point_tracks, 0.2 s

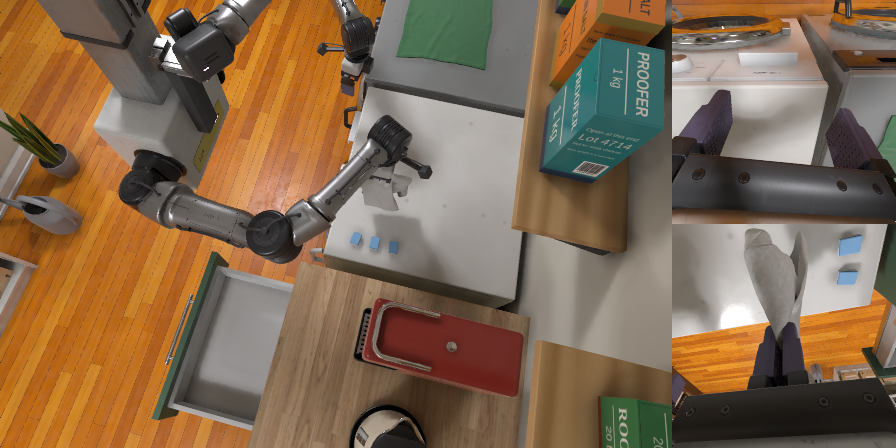R 116 -128 1080, 0 33 94, -26 91 -32, 4. L 58 -440 1285, 0 34 94, 42 -85 30, 94. Base. Camera 2036, 0 -33 -94
0: (386.0, 148.9, 0.967)
1: (381.8, 168.3, 1.084)
2: (379.7, 176.5, 1.076)
10: (356.0, 48.3, 1.172)
11: (361.9, 63.1, 1.303)
12: (346.3, 91.4, 1.268)
base: (0.000, 0.000, 0.000)

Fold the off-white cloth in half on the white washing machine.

0: (386.6, 146.7, 0.992)
1: (382.3, 166.5, 1.108)
2: (380.6, 173.2, 1.102)
10: (355.9, 48.2, 1.172)
11: (361.8, 63.0, 1.303)
12: (346.3, 91.3, 1.268)
